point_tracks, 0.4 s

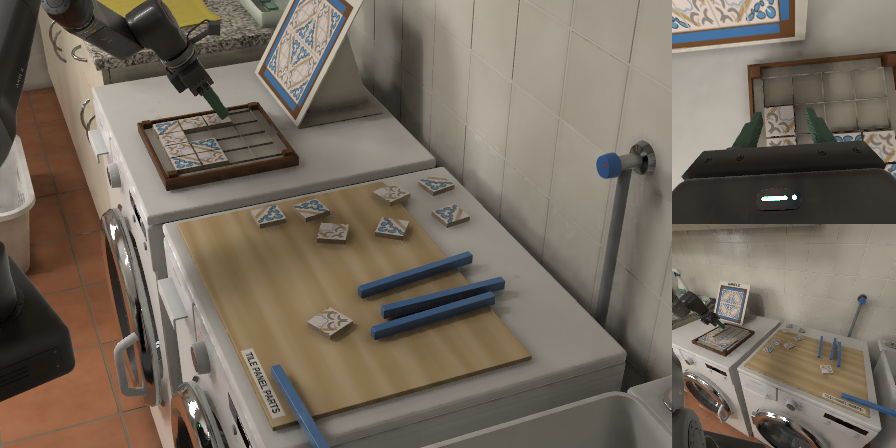R -239 -240 2001, 47 63 62, 36 50 -79, 62. Base. Camera 928, -1 -84 -54
0: (183.2, 60.7, 1.927)
1: (211.4, 96.2, 2.034)
2: (222.2, 112.5, 1.969)
base: (0.000, 0.000, 0.000)

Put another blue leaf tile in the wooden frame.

0: (205.7, 58.9, 1.848)
1: (228.0, 99.1, 1.954)
2: (241.2, 115.9, 1.891)
